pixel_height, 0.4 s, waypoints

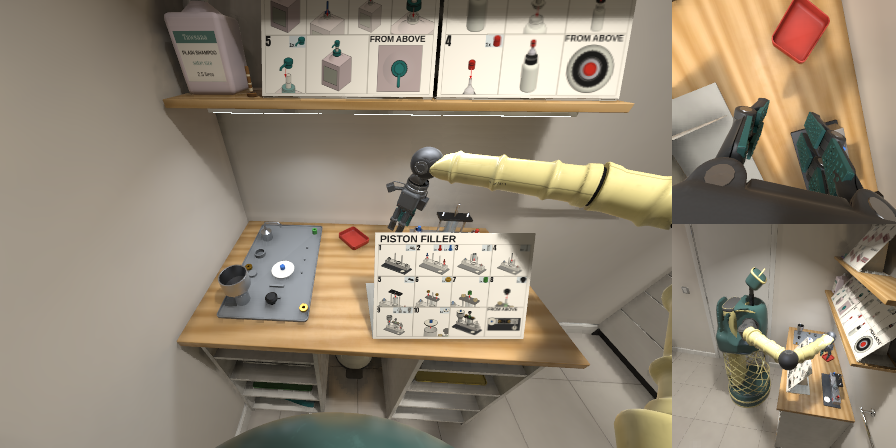R 221 471 620, -13 99 10, 61 0 79, 49. Base. Camera 641, 0 61 79, 100 0 0

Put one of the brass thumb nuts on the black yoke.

R362241140490538491499 B500500500
